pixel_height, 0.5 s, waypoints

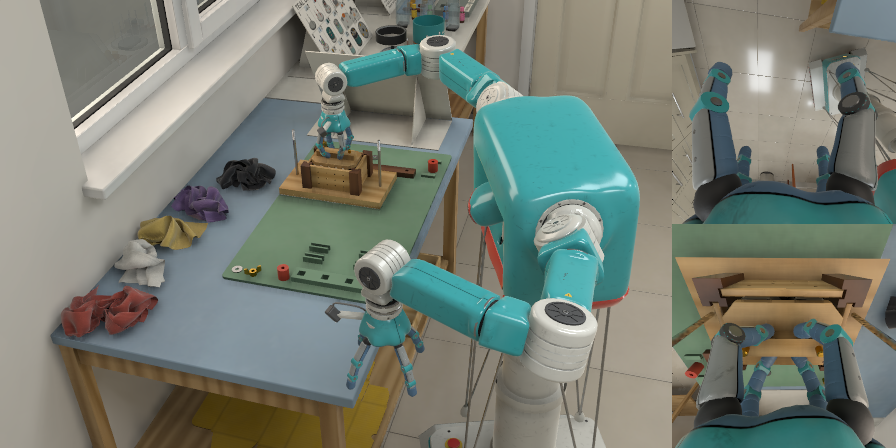R -64 1099 1937, 0 100 0, -43 0 90, 31, tips 0 -24 122, 23 0 122, 0 21 122, -20 0 123. L 28 1006 1024, 0 100 0, -54 0 84, 126, tips 0 73 123, 73 0 123, 0 -73 123, -73 0 123. Base. Camera 1224, -3 57 82, 100 6 0

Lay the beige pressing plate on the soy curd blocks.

R335154115500500500485t500518491i476505487m500478489r524505486 L385364217 B500500500
